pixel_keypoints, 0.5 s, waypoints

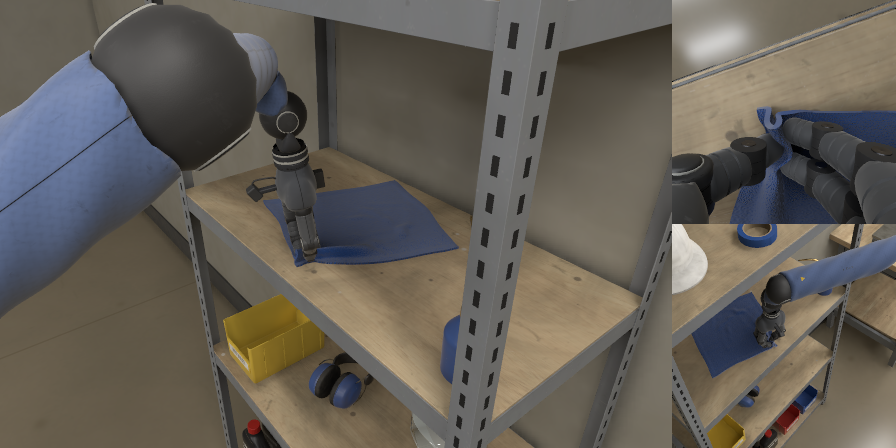R -53 45 995, 12 83 54, -25 -50 83, 0, tips 0 -12 176, 15 8 177, -15 8 178. Camera 557, -2 -87 -50

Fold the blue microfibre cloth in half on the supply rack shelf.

R454452495471534501469525500t500532482i500478488m500474486
